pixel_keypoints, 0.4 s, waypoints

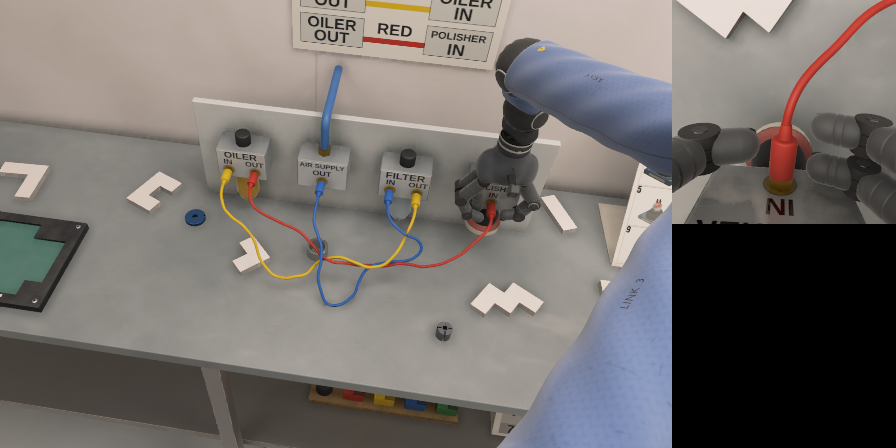R 311 -16 1192, -4 68 73, -99 -12 6, 32, tips 0 -28 159, 15 27 160, -15 27 160. Base. Camera 1883, 3 -66 -75

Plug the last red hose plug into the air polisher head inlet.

R678410419680484425642478426t500492501i500509501m500508501 B500500500
